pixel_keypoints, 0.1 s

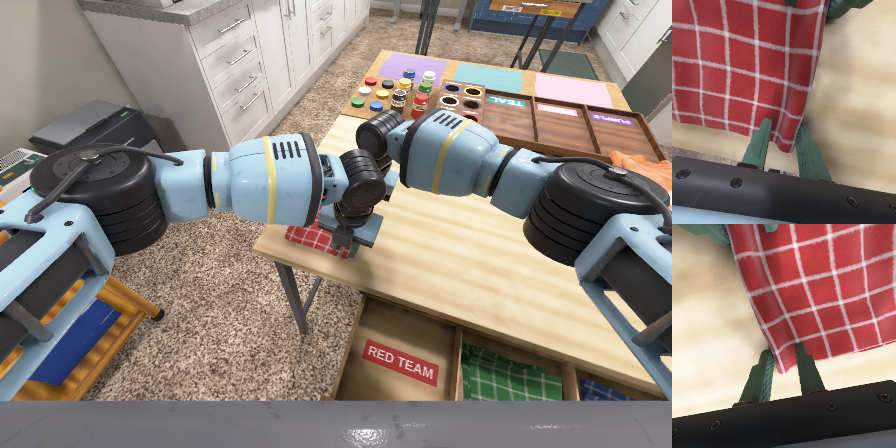R 63 -41 656, -9 58 81, -92 -36 15, 26. L 19 52 586, -8 57 81, 92 35 -16, 29. Base. Head 0 53. Camera 1272, 0 -61 -80

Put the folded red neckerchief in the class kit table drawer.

R533420502531478503516470501 L513486508514540508496528505 B500500500
